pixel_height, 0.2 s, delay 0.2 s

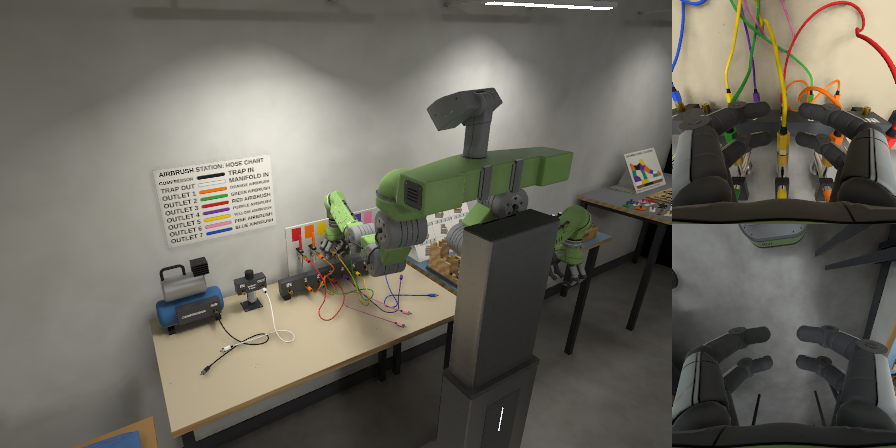R 816 787 1271, 0 100 0, -41 0 91, 25, tips 18 -21 131, 18 21 130, -18 21 131, -18 -21 131. L -18 797 1529, 0 100 0, -88 0 -48, 27, tips 18 21 130, 18 -22 131, -18 -21 130, -18 21 131. Base. Camera 982, -1 39 92, 100 3 0

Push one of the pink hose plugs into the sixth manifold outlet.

R561281195500500500499t500500500i500501500m500500500r500499500 L336256185500500500498t500500500i500501500m500500500r500500500 B500500500
